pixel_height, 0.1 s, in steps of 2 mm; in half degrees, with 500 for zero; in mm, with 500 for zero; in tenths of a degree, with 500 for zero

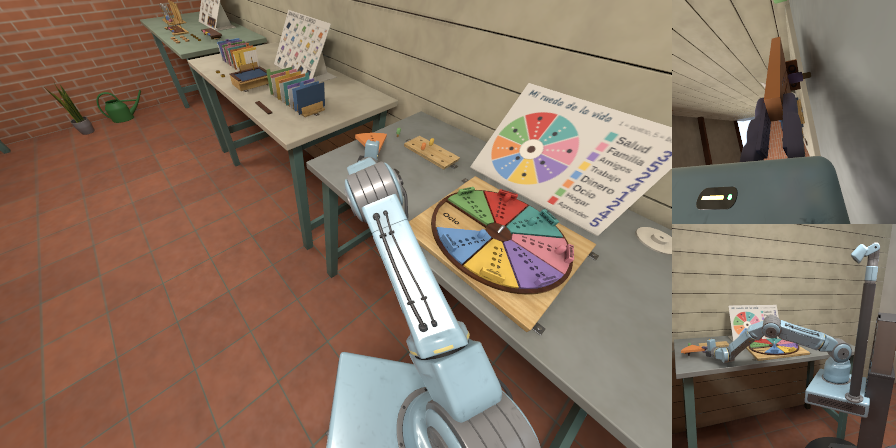R 142 551 821, 29 7 95, 1 100 -8, 14. Base. Camera 1448, 0 76 65, 100 0 0

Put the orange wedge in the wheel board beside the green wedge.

R374155448499500500486 B500500500
